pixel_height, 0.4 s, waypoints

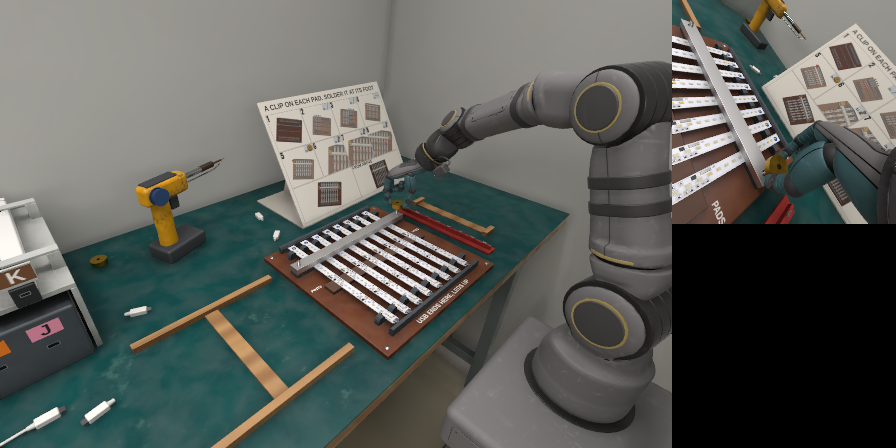R 152 396 752, 0 100 0, -89 0 45, 13, tips 13 22 105, 12 57 105, 5 38 53. Base. Camera 450, 1 52 85, 100 -2 0

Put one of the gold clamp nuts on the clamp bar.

R396203048501500501487t501513497i502487497m500500500
